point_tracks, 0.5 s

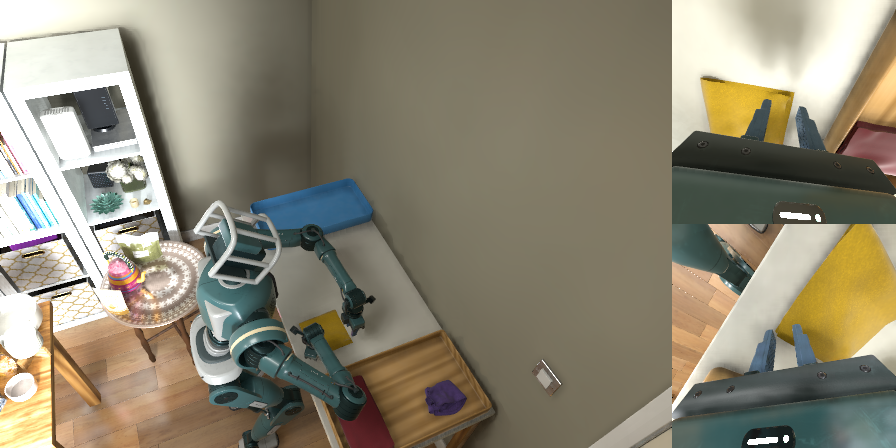R -79 494 1803, 0 54 84, 25 -82 52, 25. L 61 409 1822, -4 68 73, 38 69 -62, 36. Base. Camera 2451, 4 -68 -73
0: (313.3, 340.6, 1.701)
1: (312.9, 356.3, 1.791)
2: (316.1, 345.1, 1.814)
10: (352.7, 310.9, 1.734)
11: (353.5, 333.4, 1.804)
12: (347.8, 321.7, 1.839)
base: (0.000, 0.000, 0.000)

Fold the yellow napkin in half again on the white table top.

0: (316.5, 330.3, 1.697)
1: (314.5, 350.7, 1.773)
2: (318.1, 339.2, 1.804)
10: (352.8, 310.9, 1.734)
11: (353.5, 333.4, 1.804)
12: (347.8, 321.7, 1.839)
